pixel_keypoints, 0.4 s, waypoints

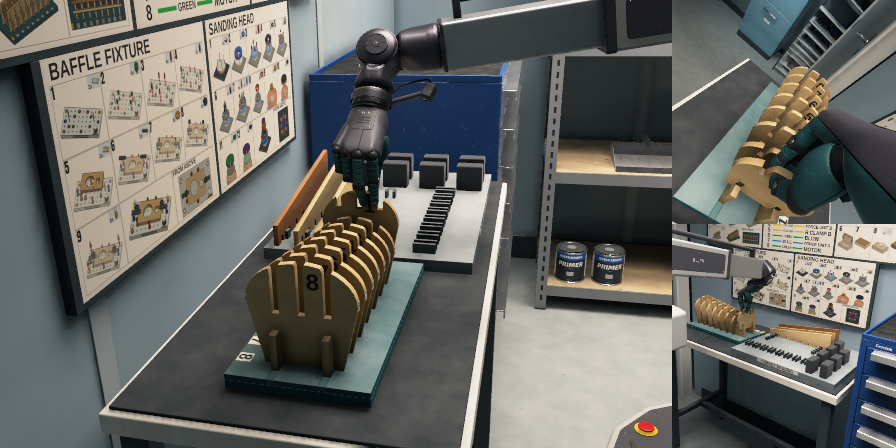R 54 -44 1122, 2 93 37, -31 36 -88, 4, tips 15 38 122, 24 56 121, 6 57 123, -8 29 65, -17 31 57. Base. Camera 518, -4 -93 -36

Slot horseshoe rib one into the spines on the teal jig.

R533351502534459500531466504t503520491i498491497m499489495r500500499l501500501 B500500500
